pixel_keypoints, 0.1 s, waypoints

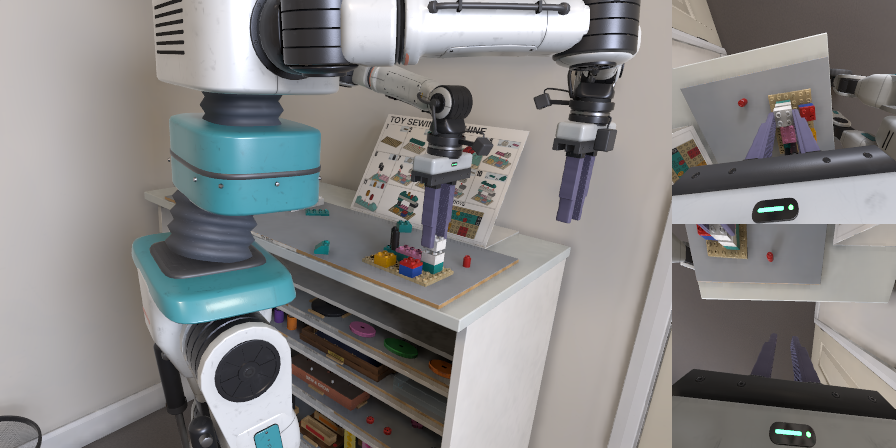R 426 -18 909, -5 95 30, 76 -16 63, 26. L 191 29 971, -5 95 31, -72 18 -67, 31. Base. Camera 395, 5 -95 -30

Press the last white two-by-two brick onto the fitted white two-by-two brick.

R744386500 L603432501590525504603519497 B499500500
